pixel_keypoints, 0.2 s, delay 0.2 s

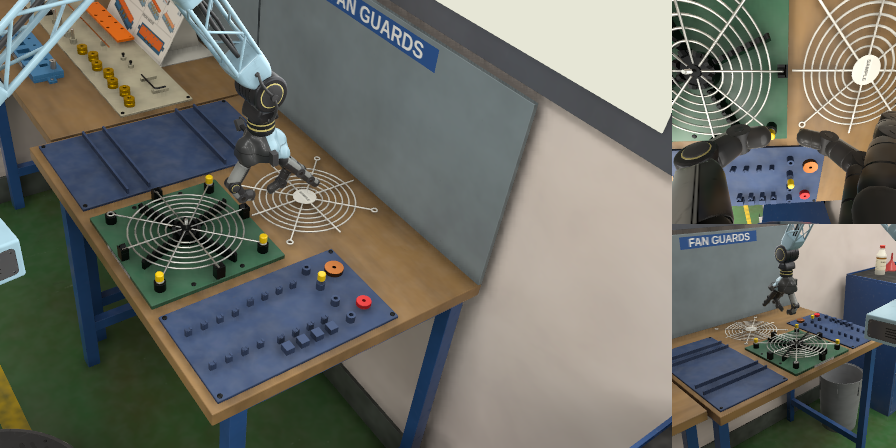R -169 -67 1712, -6 76 65, 84 -31 45, 31, tips 0 -28 158, 30 123 159, 0 26 160, -30 123 158. Camera 1164, 11 -77 -63

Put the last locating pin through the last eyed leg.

R459428463449503460464483470t500499500i500502498m500500500r500502498
